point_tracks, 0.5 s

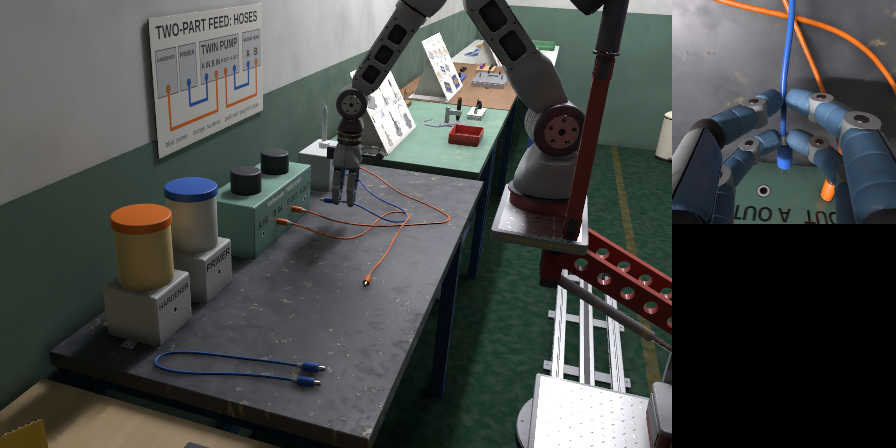R 21 -64 1634, -7 92 39, -18 37 -91, 2, tips 18 -8 147, 18 9 148, -18 10 146, -18 -10 146. Base. Camera 654, 4 -92 -39
0: (347.1, 153.0, 1.587)
1: (343.9, 196.5, 1.644)
2: (342.6, 199.4, 1.624)
3: (0.018, -0.008, 0.147)
4: (0.018, 0.009, 0.148)
5: (-0.018, 0.010, 0.146)
6: (-0.018, -0.010, 0.146)
base: (0.000, 0.000, 0.000)

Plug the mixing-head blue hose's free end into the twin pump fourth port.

0: (334.7, 154.5, 1.611)
1: (332.6, 197.4, 1.667)
2: (330.1, 199.9, 1.650)
3: (0.018, -0.001, 0.145)
4: (0.018, 0.000, 0.144)
5: (-0.018, 0.005, 0.144)
6: (-0.018, -0.005, 0.144)
